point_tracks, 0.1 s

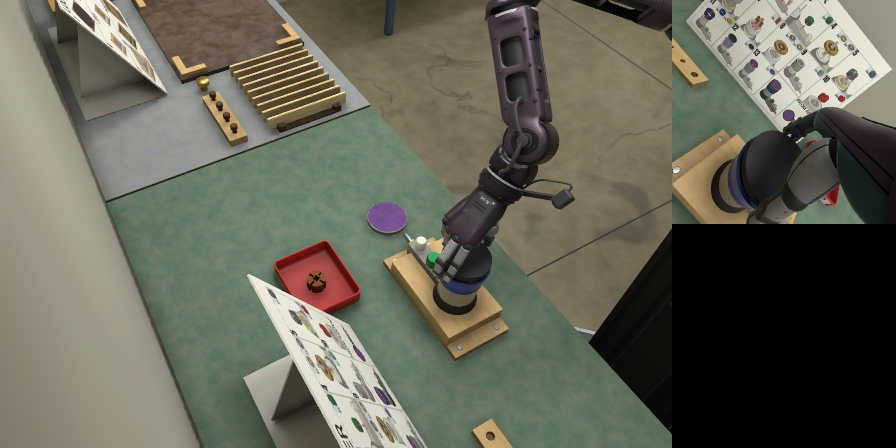R 199 52 875, 0 62 79, -77 50 -39, 81, tips 12 -10 103, 20 89 104, 5 90 105, -9 34 55, -18 33 48. Base. Camera 861, 0 -63 -78
0: (481.2, 207.4, 0.781)
1: (487.2, 240.4, 0.895)
2: (442.4, 275.0, 0.856)
3: (0.012, -0.010, 0.103)
4: (0.020, 0.089, 0.104)
5: (0.005, 0.090, 0.105)
6: (-0.009, 0.034, 0.055)
7: (-0.018, 0.033, 0.048)
base: (0.000, 0.000, 0.000)

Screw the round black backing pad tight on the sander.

0: (480.5, 206.6, 0.782)
1: (477.4, 234.3, 0.903)
2: (451.7, 280.8, 0.850)
3: (0.013, -0.010, 0.103)
4: (0.020, 0.090, 0.104)
6: (-0.009, 0.034, 0.054)
7: (-0.018, 0.033, 0.049)
